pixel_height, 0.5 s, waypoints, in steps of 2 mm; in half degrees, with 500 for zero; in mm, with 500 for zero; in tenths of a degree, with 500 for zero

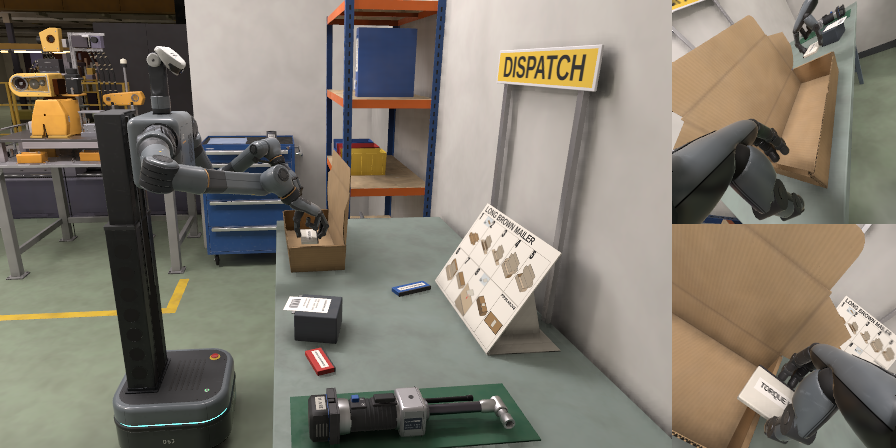R -81 529 1496, 0 100 5, 100 0 9, 51, tips 16 11 124, 26 78 125, 6 79 125, -13 42 56. L -203 524 1940, 0 100 0, -79 0 61, 57, tips 16 -10 124, 27 -84 125, 6 -84 125, -16 -84 121. Base. Camera 1522, 0 31 95, 100 -1 0

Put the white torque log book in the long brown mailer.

R318224487495493498485t501515499i499492499m500493499r500501500 L285195499500500500501t500500500i501500500m500500500r500500500 B500500500
